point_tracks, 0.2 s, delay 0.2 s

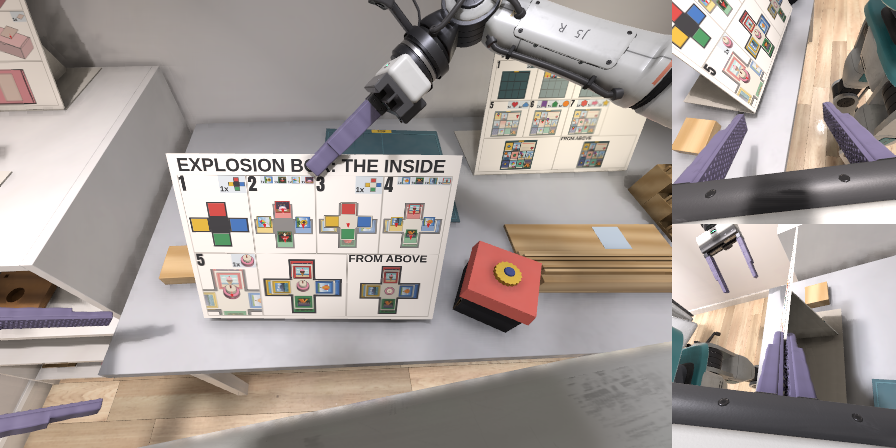R -26 -87 422, -71 64 30, 0 -41 91, 3. L -310 175 378, 73 19 66, 31 77 -56, 100. Base. Head -10 54. Camera 566, 0 -59 -81
0: (379.7, 98.6, 0.387)
1: (316.3, 164.4, 0.412)
2: (317.2, 160.8, 0.433)
10: (-56.0, 372.7, 0.299)
11: (86.3, 411.1, 0.345)
12: (100.1, 315.0, 0.412)
base: (0.000, 0.000, 0.000)
head: (-0.173, 0.941)

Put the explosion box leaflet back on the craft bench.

0: (380.2, 121.2, 0.367)
1: (314.7, 190.1, 0.391)
2: (315.3, 185.7, 0.410)
10: (-56.1, 372.8, 0.299)
11: (86.2, 411.2, 0.345)
12: (100.1, 315.1, 0.412)
head: (-0.173, 0.940)
